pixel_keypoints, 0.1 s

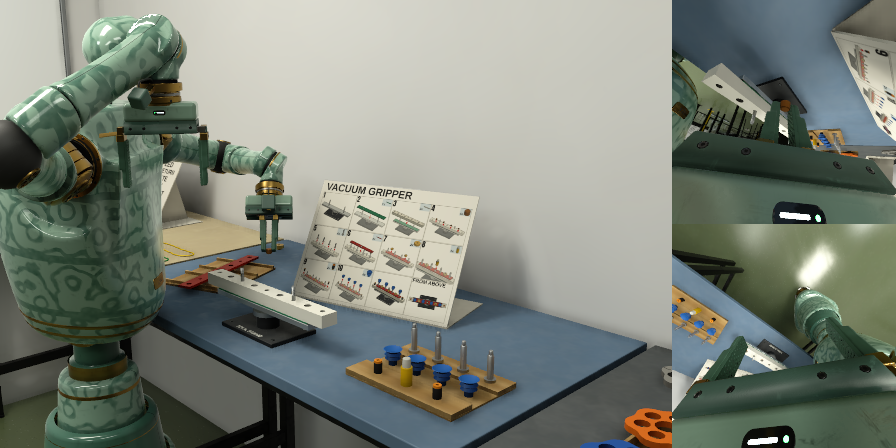R -273 -73 1191, 1 97 23, -100 3 -9, 110. L -158 52 1745, 1 95 -33, 100 -1 3, 13. Base. Camera 586, -1 -97 -23

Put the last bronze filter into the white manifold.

R325318500371429500289433500 L433462476432533474423534477 B500500500
